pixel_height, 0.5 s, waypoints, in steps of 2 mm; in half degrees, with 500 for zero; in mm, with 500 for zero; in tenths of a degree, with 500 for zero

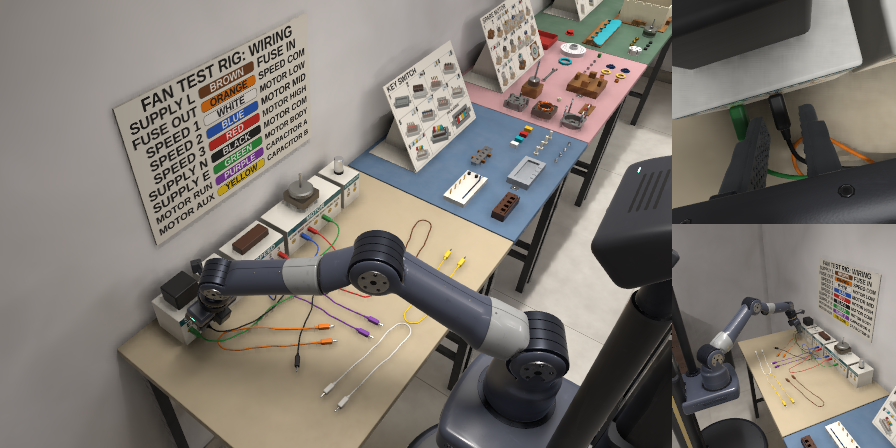R -305 1045 786, -29 93 22, 61 0 79, 26. Base. Camera 1906, 0 68 73, 100 0 0

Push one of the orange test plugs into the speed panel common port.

R244309448500584500500 B500500500
